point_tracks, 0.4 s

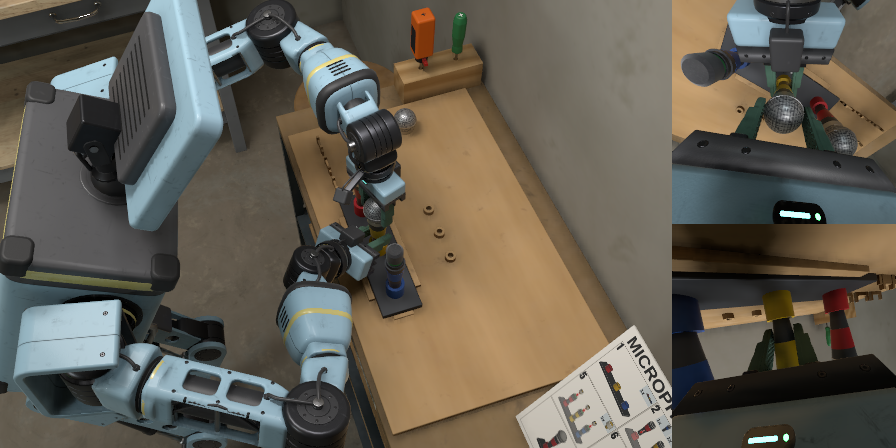R 81 21 1446, 63 -30 71, -73 -53 43, 27. L 75 -27 1376, 7 55 83, -58 -65 48, 50. Base. Camera 1291, -6 -56 -83
0: (337.7, 254.2, 1.361)
1: (386.1, 240.4, 1.436)
2: (367.7, 227.4, 1.456)
10: (374.2, 168.5, 1.276)
11: (364.1, 196.4, 1.393)
12: (387.3, 221.0, 1.359)
base: (0.000, 0.000, 0.000)

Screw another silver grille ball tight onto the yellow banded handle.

0: (337.9, 254.1, 1.361)
1: (384.2, 238.9, 1.438)
2: (369.6, 228.6, 1.454)
10: (374.5, 168.6, 1.279)
11: (378.5, 195.6, 1.394)
12: (372.4, 222.1, 1.362)
